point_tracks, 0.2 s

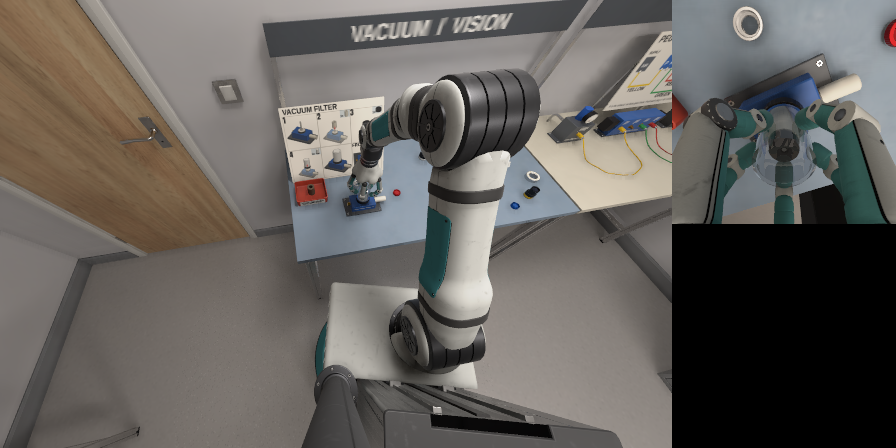R 109 -130 865, 0 50 87, 38 80 -46, 44, tips 0 -29 146, 28 -9 146, 18 25 146, -18 25 146, -29 -10 146. Camera 785, 0 -50 -87
0: (367.0, 167.1, 0.761)
1: (359.6, 183.4, 0.879)
2: (366.9, 195.5, 0.850)
3: (0.000, -0.029, 0.146)
4: (0.028, -0.009, 0.146)
5: (0.018, 0.025, 0.146)
6: (-0.018, 0.025, 0.146)
7: (-0.029, -0.010, 0.146)

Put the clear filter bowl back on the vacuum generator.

0: (367.0, 167.4, 0.762)
1: (359.5, 183.8, 0.880)
2: (367.0, 195.6, 0.851)
3: (0.000, -0.030, 0.146)
4: (0.029, -0.009, 0.147)
6: (-0.018, 0.025, 0.147)
7: (-0.029, -0.010, 0.147)
